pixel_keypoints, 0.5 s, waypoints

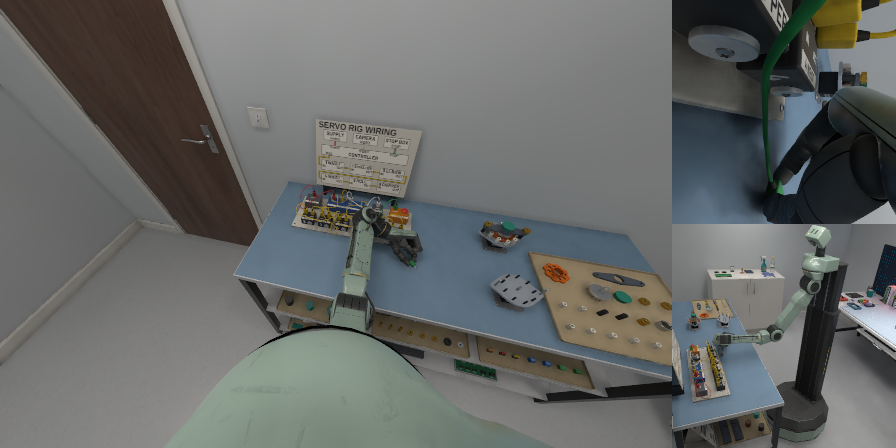R 292 141 878, 38 92 10, 87 -40 28, 2, tips 19 41 148, 21 72 150, 8 52 89, -14 48 79. Base. Head -8 50. Camera 778, 0 -65 -76

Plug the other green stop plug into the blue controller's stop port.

R562511501572553503574551499t502519493i503480492m500499493r500500493 B500500500 E501500
